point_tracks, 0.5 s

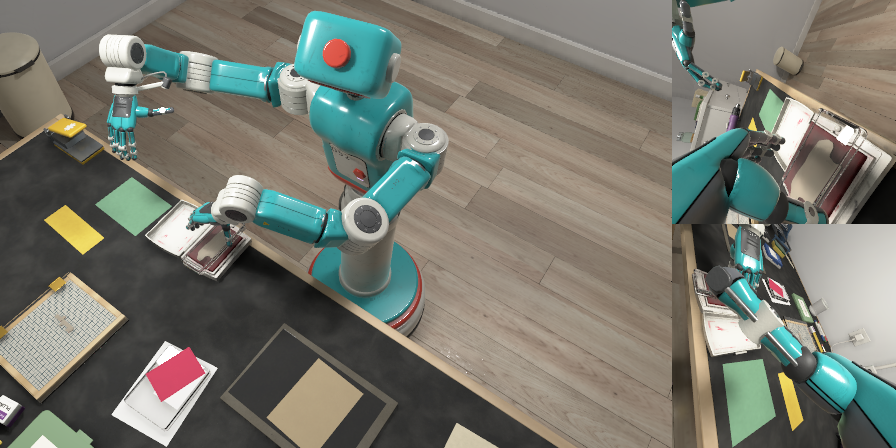R -375 -156 1023, 1 59 81, -11 80 -59, 58, tips 80 1 21, 14 69 82, 2 70 83, -8 71 80, -19 68 67. L -224 16 993, -11 70 71, 80 49 -35, 63, tips 10 6 81, 14 -68 82, 3 -69 82, -8 -69 80, -19 -67 69. Camera 872, 0 -59 -81
0: (116.1, 90.9, 0.927)
1: (143.9, 126.5, 1.046)
2: (130.4, 155.9, 1.000)
3: (0.080, 0.001, 0.021)
4: (0.014, 0.069, 0.082)
5: (0.002, 0.070, 0.083)
6: (-0.008, 0.071, 0.080)
7: (-0.019, 0.068, 0.067)
10: (210.0, 182.9, 0.908)
11: (229.8, 243.2, 0.978)
12: (197.3, 220.8, 1.008)
13: (0.010, 0.006, 0.081)
14: (0.014, -0.068, 0.082)
15: (0.003, -0.069, 0.082)
16: (-0.008, -0.069, 0.080)
17: (-0.019, -0.067, 0.069)

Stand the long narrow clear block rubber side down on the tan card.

0: (116.1, 90.8, 0.927)
1: (143.9, 126.4, 1.046)
2: (130.4, 155.9, 1.000)
3: (0.081, 0.000, 0.021)
4: (0.014, 0.070, 0.083)
5: (0.003, 0.071, 0.083)
6: (-0.008, 0.070, 0.080)
7: (-0.019, 0.069, 0.068)
10: (211.7, 191.8, 0.925)
11: (231.9, 250.0, 0.996)
12: (199.9, 227.9, 1.026)
13: (0.010, 0.007, 0.081)
14: (0.013, -0.067, 0.083)
17: (-0.018, -0.066, 0.069)
